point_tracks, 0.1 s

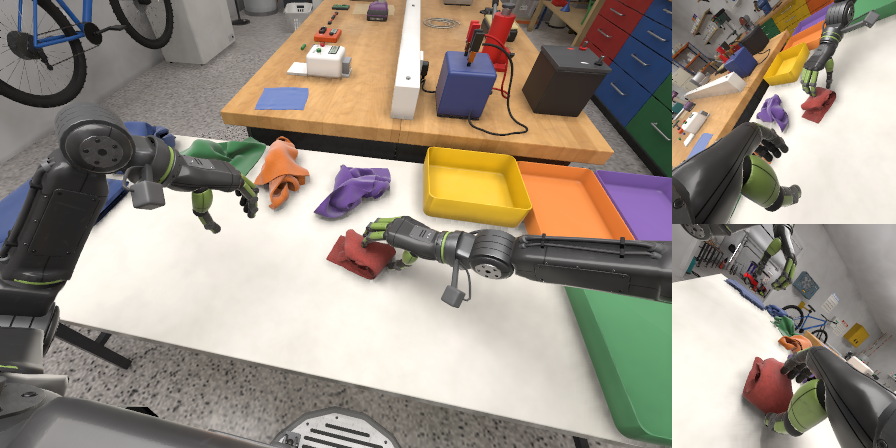R 95 64 615, -39 39 84, -74 -67 -3, 59, tips 15 10 125, 21 84 126, 4 84 125, -12 85 122, -28 86 109. L -185 -10 510, 0 65 76, -79 46 -40, 49, tips 15 -15 125, 21 -79 125, 4 -79 125, -13 -80 122, -28 -81 109. Base. Head 11 49. Camera 550, 0 -65 -76
0: (413.4, 232.9, 0.514)
1: (392.4, 264.9, 0.616)
2: (365.5, 240.6, 0.613)
3: (0.015, 0.010, 0.125)
4: (0.021, 0.084, 0.126)
5: (0.004, 0.084, 0.125)
6: (-0.012, 0.085, 0.122)
7: (-0.028, 0.086, 0.109)
10: (209.4, 162.7, 0.419)
11: (213.1, 226.3, 0.496)
12: (249.4, 208.8, 0.524)
13: (0.015, -0.015, 0.125)
14: (0.021, -0.079, 0.125)
15: (0.004, -0.079, 0.125)
16: (-0.013, -0.080, 0.122)
17: (-0.028, -0.081, 0.109)
base: (0.000, 0.000, 0.000)
head: (0.200, 0.855)

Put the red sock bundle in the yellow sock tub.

0: (410.6, 234.5, 0.521)
1: (389.8, 265.5, 0.623)
2: (364.1, 242.1, 0.620)
3: (0.015, 0.013, 0.125)
4: (0.021, 0.083, 0.126)
5: (0.004, 0.083, 0.125)
6: (-0.012, 0.079, 0.122)
7: (-0.028, 0.080, 0.109)
10: (209.2, 162.7, 0.419)
11: (213.1, 226.2, 0.496)
12: (249.3, 208.8, 0.523)
13: (0.015, -0.014, 0.125)
16: (-0.013, -0.079, 0.122)
